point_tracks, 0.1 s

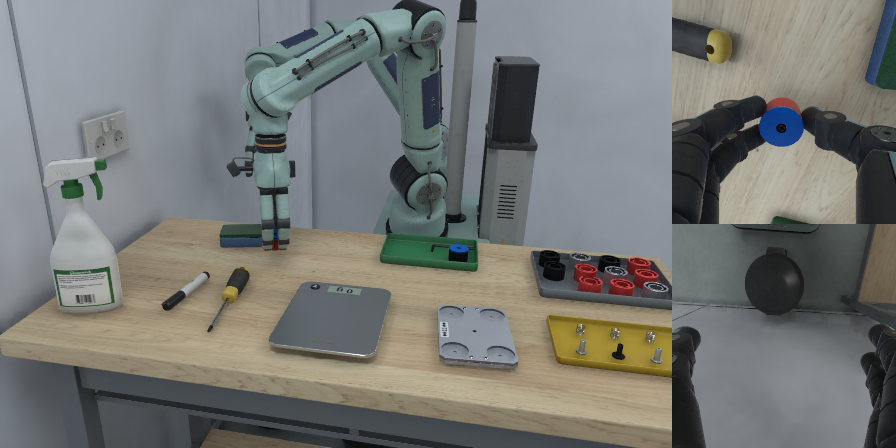R -213 -184 1678, 0 93 36, -21 35 -91, 152, tips 0 -92 177, 15 90 178, -15 90 178. L -126 23 1142, -1 93 35, -19 -35 92, 31, tips 0 27 177, 15 -25 178, -15 -27 178. Camera 496, 0 -93 -36
0: (261.8, 121.2, 1.635)
1: (272.6, 154.5, 1.756)
2: (253.6, 168.9, 1.599)
3: (0.000, -0.092, 0.177)
4: (0.015, 0.090, 0.178)
5: (-0.015, 0.090, 0.178)
10: (271.0, 177.3, 1.100)
11: (271.7, 229.8, 1.165)
12: (273.9, 238.9, 1.119)
13: (0.000, 0.027, 0.177)
14: (0.015, -0.025, 0.178)
15: (-0.015, -0.027, 0.178)

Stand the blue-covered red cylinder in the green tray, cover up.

0: (261.9, 121.1, 1.635)
1: (272.7, 154.5, 1.757)
2: (253.7, 168.7, 1.599)
10: (283.2, 168.6, 1.098)
11: (284.4, 222.9, 1.157)
12: (285.7, 229.2, 1.124)
13: (0.000, 0.018, 0.174)
14: (0.015, -0.018, 0.176)
15: (-0.015, -0.019, 0.176)
